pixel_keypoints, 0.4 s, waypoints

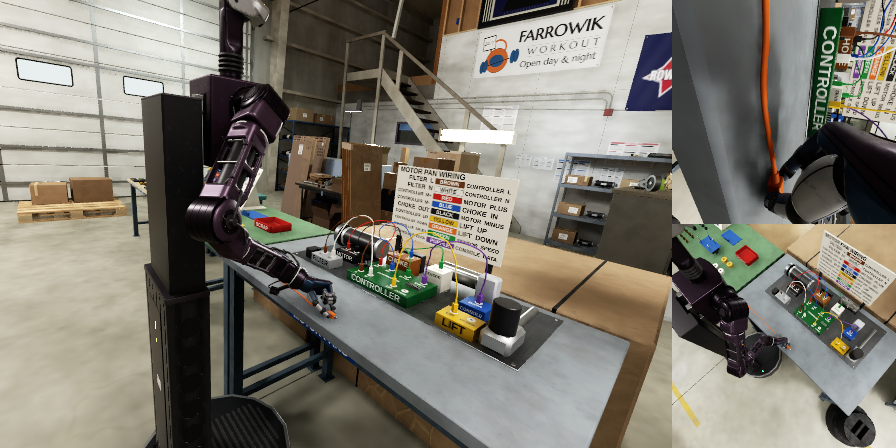R -16 245 888, 48 80 -36, 71 -11 70, 2, tips 13 29 104, 13 49 105, 6 37 54, -8 34 49, -18 34 44. Base. Camera 463, 8 -97 -24

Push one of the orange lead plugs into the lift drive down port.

R483552483496613491500611484t501514495i502487495m500501498r500500500l500500500 B500500500
